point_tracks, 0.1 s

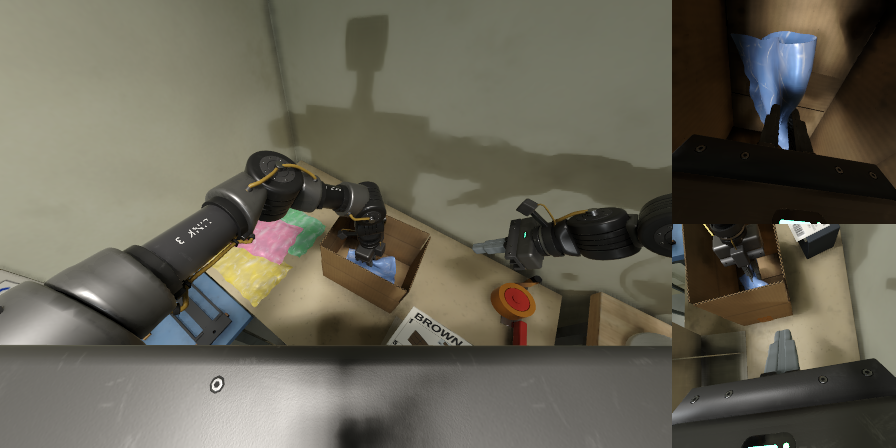R 364 62 569, -50 22 84, 50 -72 48, 0. L 119 125 760, 15 63 76, 50 -71 49, 13. Base. Head 0 56. Camera 784, 0 -56 -83
0: (537.8, 240.2, 0.468)
1: (477.6, 250.4, 0.564)
2: (479.1, 244.4, 0.574)
10: (368.6, 239.6, 0.668)
11: (372.0, 256.0, 0.768)
12: (367.9, 263.7, 0.752)
base: (0.000, 0.000, 0.000)
head: (0.001, 0.977)

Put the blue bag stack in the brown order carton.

0: (537.8, 240.0, 0.468)
1: (477.6, 250.3, 0.564)
2: (479.1, 244.2, 0.573)
10: (368.7, 241.4, 0.693)
11: (371.7, 257.6, 0.792)
12: (368.5, 263.6, 0.779)
head: (0.004, 0.978)
